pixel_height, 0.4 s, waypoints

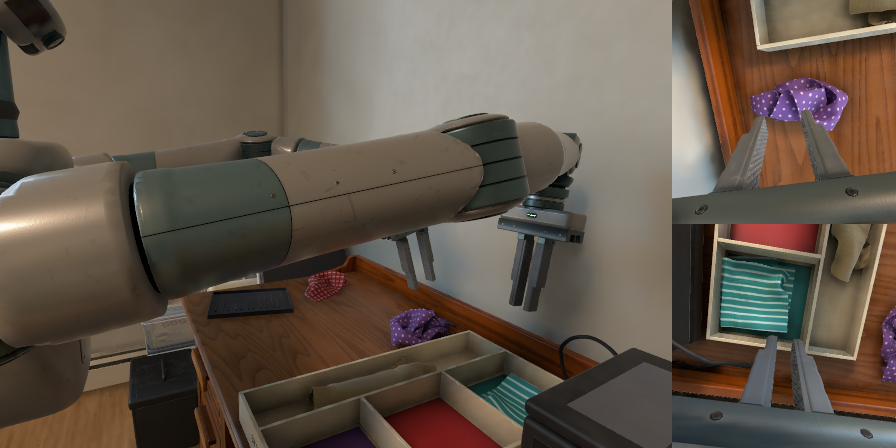R 334 251 644, -12 99 -7, -47 1 88, 17. L 199 280 841, 27 96 4, -84 25 -48, 41. Base. Camera 423, 0 18 98, 100 -2 0

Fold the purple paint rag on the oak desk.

R523300171 L428289111515537502500 B500500500
